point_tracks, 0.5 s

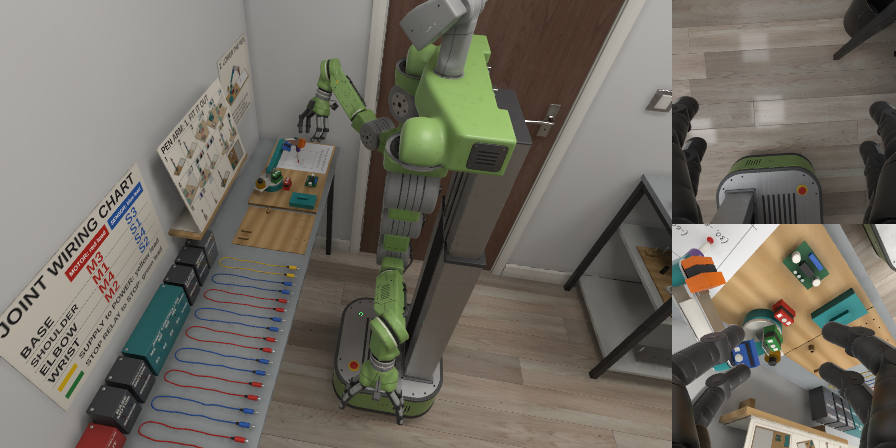R -101 -353 1575, -34 81 48, 64 57 -52, 59, tips 18 -37 146, 18 37 146, -18 37 146, -18 -37 146. L 93 471 1033, -12 90 42, -97 -20 15, 126, tips 18 74 147, 18 -74 147, -18 -74 147, -18 74 147. Base. Camera 1082, 4 -71 -71
0: (318.9, 104.2, 1.518)
1: (303.3, 128.8, 1.595)
2: (315.3, 137.9, 1.555)
3: (0.018, -0.037, 0.146)
4: (0.018, 0.037, 0.146)
5: (-0.018, 0.037, 0.146)
6: (-0.018, -0.037, 0.146)
10: (378.6, 371.3, 0.982)
11: (343.5, 398.4, 1.044)
12: (399.2, 413.4, 1.022)
13: (0.018, 0.074, 0.147)
14: (0.018, -0.074, 0.147)
15: (-0.018, -0.074, 0.147)
16: (-0.018, 0.074, 0.147)
base: (0.000, 0.000, 0.000)

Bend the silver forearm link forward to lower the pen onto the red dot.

0: (323.5, 105.2, 1.500)
1: (307.9, 129.8, 1.581)
2: (319.2, 139.2, 1.536)
3: (0.018, -0.038, 0.146)
4: (0.018, 0.038, 0.146)
5: (-0.018, 0.038, 0.146)
6: (-0.018, -0.038, 0.146)
10: (378.5, 371.2, 0.982)
11: (343.4, 398.3, 1.044)
12: (399.1, 413.3, 1.022)
